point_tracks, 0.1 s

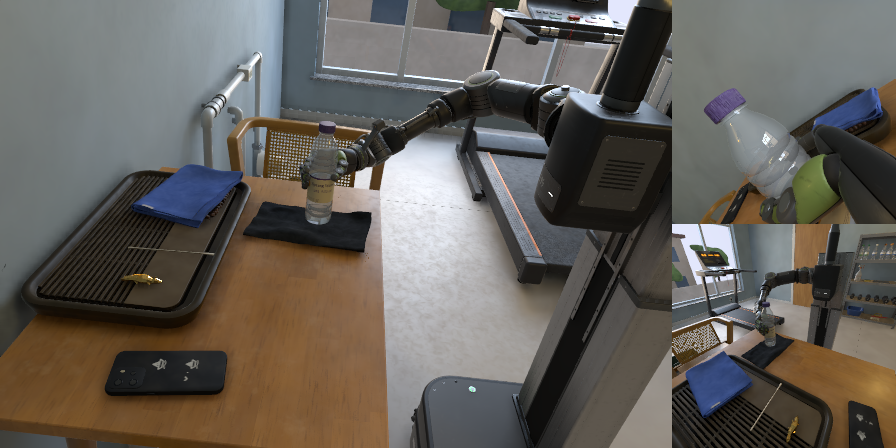R -35 -109 1087, -15 57 -81, -98 -16 7, 44, tips 16 19 113, 25 80 113, 6 77 114, -11 79 111, -28 84 97. Camera 621, 9 -85 -52
0: (328.1, 148.3, 1.184)
1: (333.5, 175.2, 1.085)
2: (304.8, 170.9, 1.090)
3: (0.016, 0.019, 0.113)
4: (0.025, 0.080, 0.113)
5: (0.006, 0.077, 0.114)
6: (-0.011, 0.079, 0.111)
7: (-0.028, 0.084, 0.097)

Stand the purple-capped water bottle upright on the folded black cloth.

0: (328.1, 148.5, 1.185)
1: (330.2, 175.0, 1.086)
2: (308.1, 171.7, 1.090)
3: (0.019, 0.039, 0.109)
4: (0.024, 0.073, 0.113)
5: (0.006, 0.073, 0.113)
6: (-0.011, 0.074, 0.111)
7: (-0.028, 0.085, 0.097)
